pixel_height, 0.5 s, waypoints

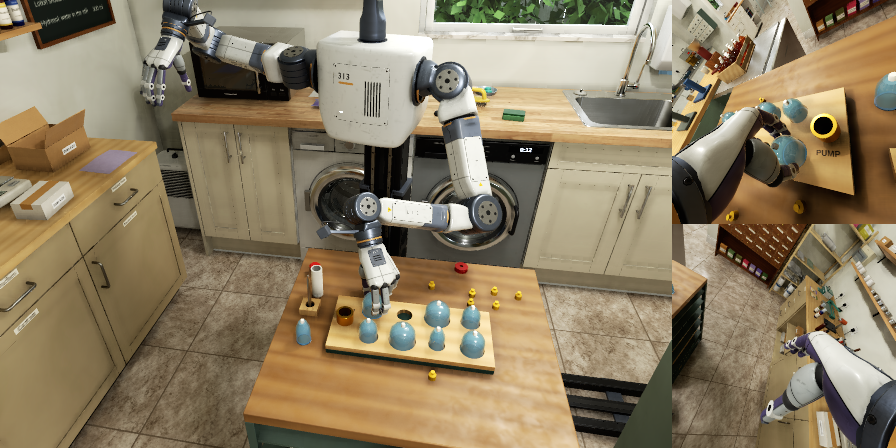R -427 385 1196, 0 100 0, -42 0 -91, 96, tips 15 -12 123, 21 106 124, 4 106 125, -13 107 122, -28 104 102. L 70 765 817, 0 100 0, -36 0 93, 41, tips 16 -18 124, 24 -74 125, 6 -75 125, -10 -43 56, -22 -42 51. Base. Camera 818, -1 55 83, 100 2 0

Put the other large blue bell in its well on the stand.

R172093433t500500500 L372304045500500500485t502469491i498516496m500517495r500501500l500500500 B500500500
